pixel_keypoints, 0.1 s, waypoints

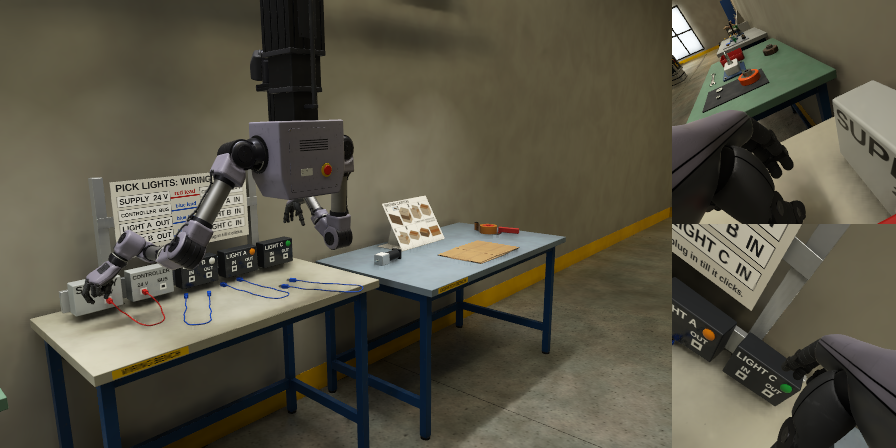R -184 -10 2344, 3 98 19, -68 -12 72, 96, tips 15 -12 123, 26 105 124, 5 106 125, -16 106 122, -40 102 103. L -821 254 1816, -15 92 37, 72 -16 67, 33, tips 15 -23 125, 23 -71 125, 5 -71 125, -11 -40 66, -27 -38 60. Base. Camera 677, -3 -98 -19

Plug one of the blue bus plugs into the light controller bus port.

R457455500t500500500i500500500r500500500 L263562501272605502254612498t500501499i500500500m500500500r500500500l500500500 B501443500
